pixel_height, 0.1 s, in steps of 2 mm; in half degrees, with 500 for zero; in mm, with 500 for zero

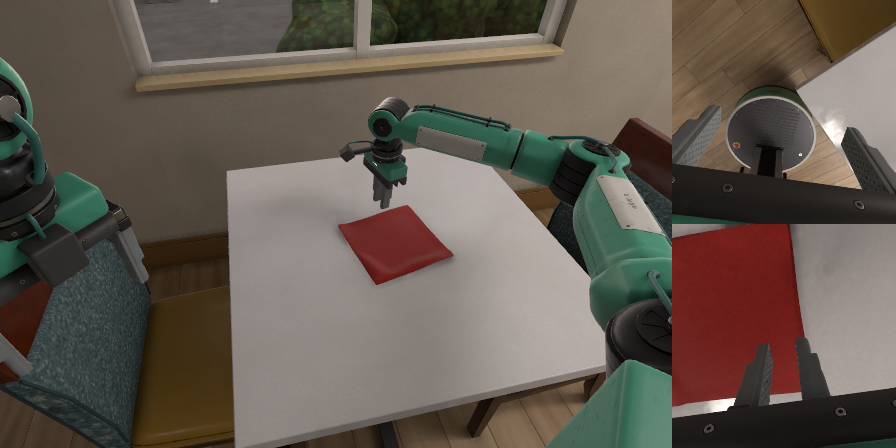R 108 602 753, -1 100 -1, -44 0 90, 22. L -240 317 228, 0 100 0, 54 0 84, 110. Camera 1428, 0 67 74, 100 0 0

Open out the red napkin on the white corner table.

R378205398501499500500 L081310556500500500500
